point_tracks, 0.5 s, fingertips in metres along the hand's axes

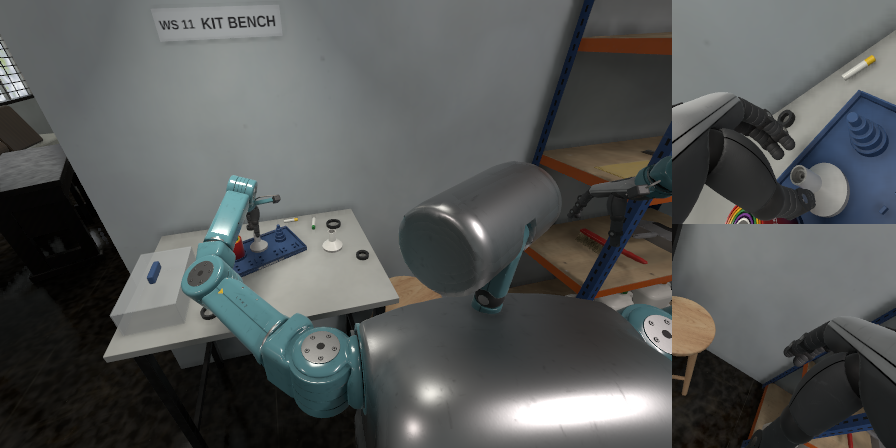R 586 5 682, 4 84 53, -7 -53 85, 96, tips 15 -12 123, 21 106 124, 4 106 125. L -266 15 988, 6 83 56, 40 49 -77, 44, tips 15 -17 125, 23 -76 125, 6 -77 126. Base. Camera 616, -4 -84 -53
0: (616.4, 176.5, 0.618)
1: (613.9, 240.1, 0.633)
2: (573.3, 212.6, 0.731)
3 thumb: (0.015, -0.012, 0.123)
4 index: (0.021, 0.106, 0.124)
5 middle: (0.004, 0.106, 0.125)
10: (246.4, 195.6, 0.921)
11: (256.4, 232.6, 0.964)
12: (252.6, 222.8, 1.013)
13 thumb: (0.015, -0.017, 0.125)
14 index: (0.023, -0.076, 0.125)
15 middle: (0.006, -0.077, 0.126)
base: (0.000, 0.000, 0.000)

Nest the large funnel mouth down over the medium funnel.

0: (616.4, 176.5, 0.617)
1: (614.0, 240.1, 0.632)
2: (573.3, 212.6, 0.731)
10: (266.9, 184.8, 0.906)
11: (273.1, 223.9, 0.943)
12: (272.8, 213.3, 0.999)
13 thumb: (0.015, -0.015, 0.125)
14 index: (0.023, -0.078, 0.125)
15 middle: (0.006, -0.079, 0.126)
